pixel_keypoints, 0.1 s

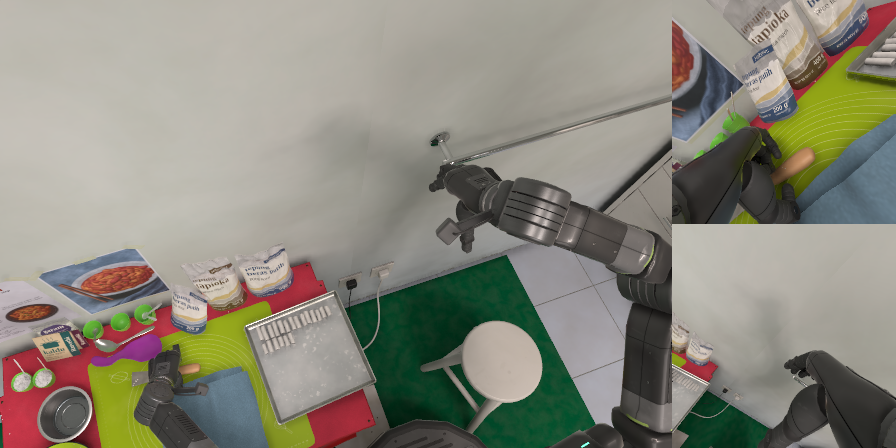R 189 -15 847, -2 43 90, -33 -85 40, 96, tips 15 -12 123, 21 106 124, 4 106 125, -13 107 122, -28 104 102. L -411 388 1364, -2 43 90, 18 89 -42, 23, tips 16 -20 106, 16 -74 107, 6 -44 74, -10 -40 66, -22 -39 60. Camera 1410, 2 -43 -90

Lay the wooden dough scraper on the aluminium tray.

R632429500 L333705504346733502344704505t500500500i500500500m500500500r500500500l500500500
